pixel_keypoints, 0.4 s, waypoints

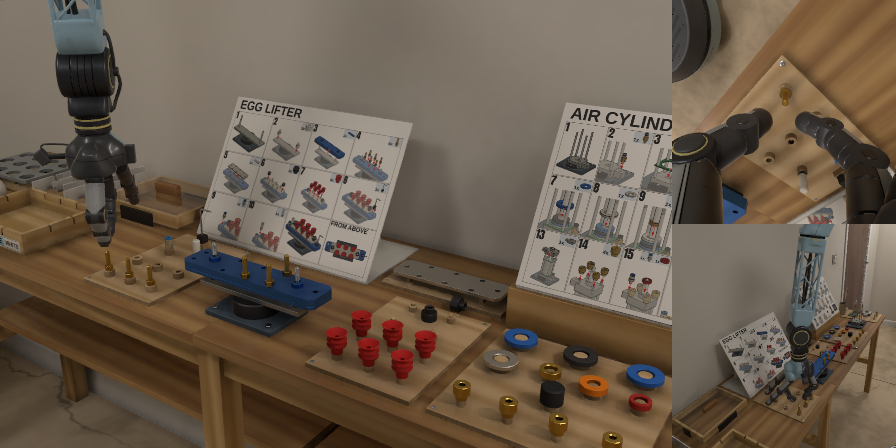R -408 8 1366, 1 93 36, -8 -36 93, 21, tips 0 -23 176, 30 125 157, 0 21 178, -30 124 157. Base. Camera 1381, -1 -93 -36

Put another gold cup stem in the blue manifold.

R264445512269547511274531514t500500500i500500501m500500500r500499501 B500500500
